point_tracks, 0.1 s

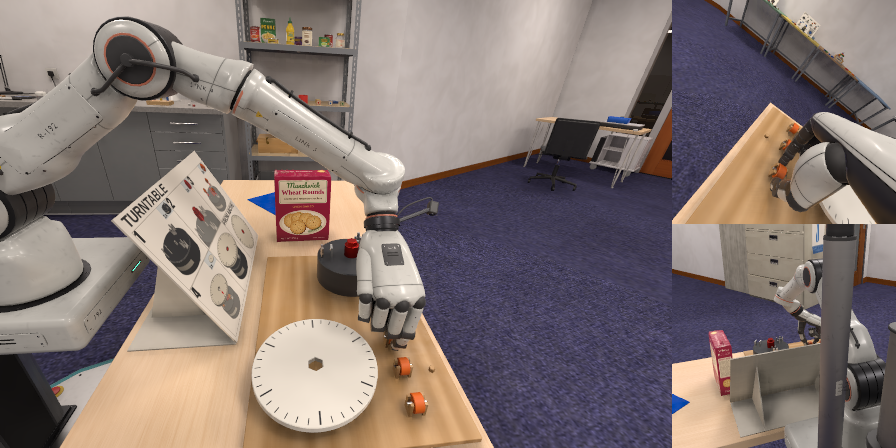R 107 204 576, -5 89 45, 13 45 -88, 10, tips 22 44 176, 22 88 178, 10 62 93, -14 58 83, -31 58 75. Base. Camera 1208, 5 -89 -45
0: (400.9, 279.9, 0.522)
1: (389.3, 325.7, 0.589)
2: (394.0, 337.7, 0.562)
3: (0.022, 0.044, 0.176)
4: (0.022, 0.088, 0.178)
5: (0.010, 0.062, 0.093)
6: (-0.014, 0.058, 0.083)
7: (-0.031, 0.058, 0.075)
base: (0.000, 0.000, 0.000)

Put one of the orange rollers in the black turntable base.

0: (400.8, 279.3, 0.522)
1: (390.0, 327.0, 0.584)
2: (393.2, 335.1, 0.567)
3: (0.022, 0.052, 0.173)
4: (0.023, 0.079, 0.176)
5: (0.010, 0.063, 0.090)
6: (-0.015, 0.059, 0.080)
7: (-0.030, 0.059, 0.073)
